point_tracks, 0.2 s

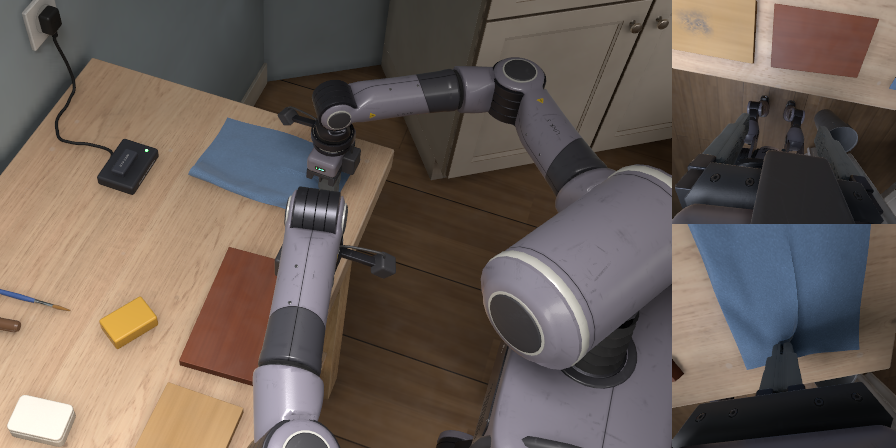R -12 -58 1536, -5 60 80, 38 -73 57, 2. L -35 115 1193, -6 60 80, 34 -74 58, 94. Camera 1215, 6 -60 -80
0: (331.1, 142.6, 1.441)
1: (325.5, 193.9, 1.530)
2: (330.5, 184.8, 1.543)
10: (312.4, 257.9, 1.097)
11: (323.5, 275.5, 1.226)
12: (293.6, 343.3, 1.160)

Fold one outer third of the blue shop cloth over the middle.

0: (331.1, 142.6, 1.441)
1: (322.3, 199.7, 1.522)
2: (333.6, 179.2, 1.551)
10: (312.4, 257.9, 1.097)
11: (323.6, 275.5, 1.226)
12: (293.7, 343.3, 1.160)
